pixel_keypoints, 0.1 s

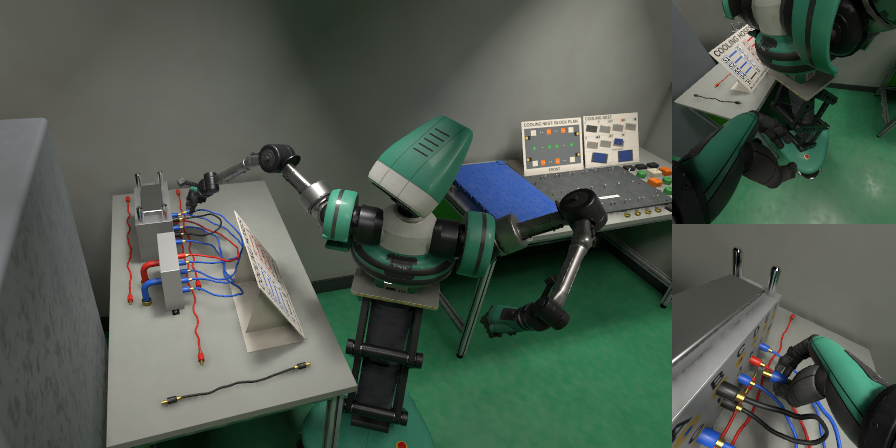R -576 -58 1986, -37 80 47, -35 -59 73, 13, tips 14 32 124, 24 60 126, 6 61 125, -10 43 56, -22 42 51. L 444 281 1343, 20 60 77, 87 26 -43, 29, tips 15 -25 124, 24 -69 125, 7 -68 125, -10 -40 66, -21 -39 60. Base. Camera 2093, 8 -82 -56

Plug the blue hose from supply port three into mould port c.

R360439499354479501352474496t501513496i499494498m500494497r500500500l501499501 L666623500674660499653649501t500500500i500500500m500499500r500500500l500499499 B500500500
